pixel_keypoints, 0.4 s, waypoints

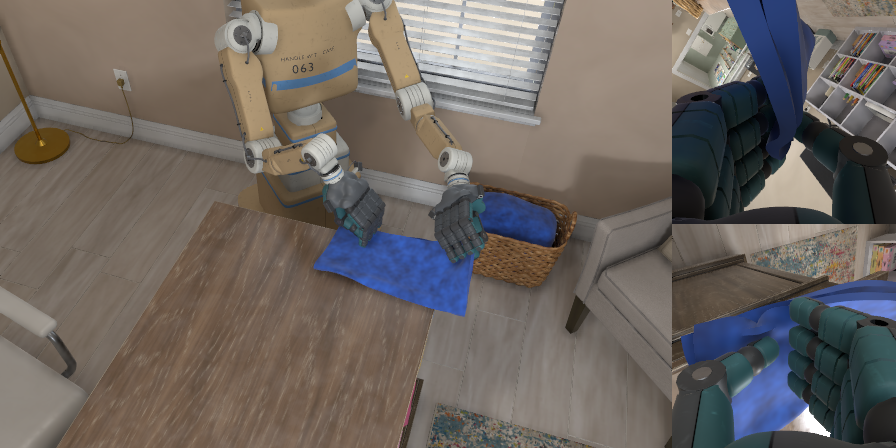R 78 16 1790, 46 78 44, 74 -6 -67, 9, tips 0 -19 180, 43 16 183, 14 16 183, -14 16 183, -43 16 183. L 339 62 1644, 4 88 -48, 78 27 56, 1, tips 0 18 181, 43 -9 184, 14 -9 184, -14 -9 184, -43 -9 184. Camera 2145, 0 -68 -73

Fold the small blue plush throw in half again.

R508452504522504505532503502t500499500i500500500m500500500r500500500l500500500 L624474500632536499629534501t500485494i500506498m500506498r500506498l500506498
